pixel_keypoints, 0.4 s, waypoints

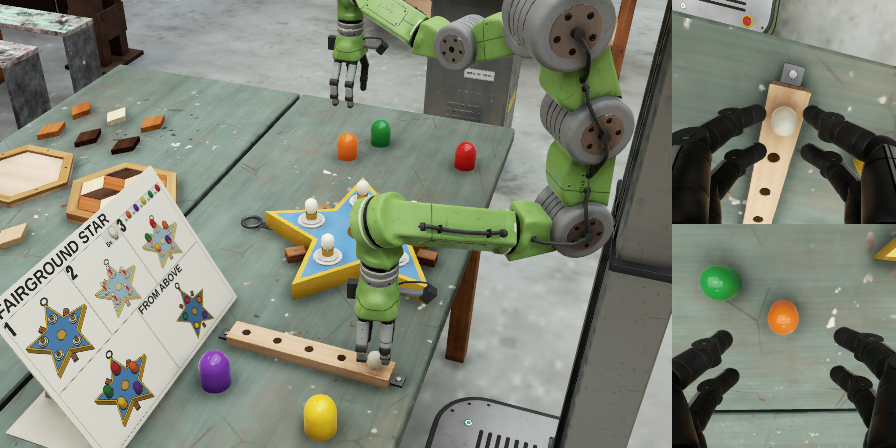R 33 -315 1801, 0 82 57, -34 53 -78, 82, tips 18 -49 147, 18 49 147, -18 49 147, -18 -49 147. L 66 202 1243, 0 82 57, -16 56 -81, 29, tips 19 22 147, 18 -22 146, -18 -23 147, -18 23 147. Base. Camera 941, 0 -82 -57

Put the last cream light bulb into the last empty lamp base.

R513231500520290502506317498t500500500i500500500m500500500r500500500 L541614512537712509539679512t500500500i500500501m500500501r500500501 B500500500
